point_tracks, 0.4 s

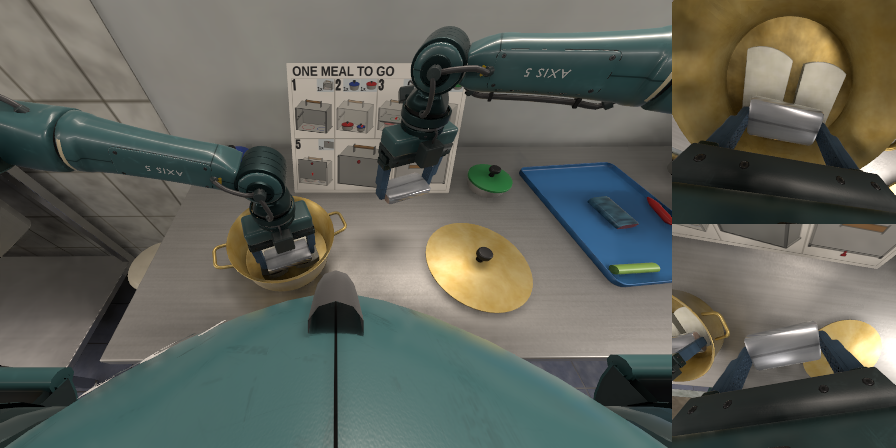R 131 -74 467, 0 62 79, 94 -28 22, 88. L -99 62 495, 0 62 79, 93 -29 22, 88. Base. Head 0 52. Camera 473, 0 -62 -79
0: (420.0, 126.5, 0.373)
1: (377.7, 191.5, 0.455)
2: (426.9, 177.7, 0.479)
10: (275.0, 215.9, 0.401)
11: (311.8, 245.1, 0.508)
12: (260.1, 262.1, 0.483)
base: (0.000, 0.000, 0.000)
head: (-0.001, 0.907)

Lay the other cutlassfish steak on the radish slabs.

0: (420.1, 126.4, 0.373)
1: (378.5, 191.1, 0.456)
2: (426.2, 177.8, 0.478)
10: (275.3, 217.8, 0.403)
11: (311.1, 246.8, 0.510)
12: (261.3, 263.1, 0.486)
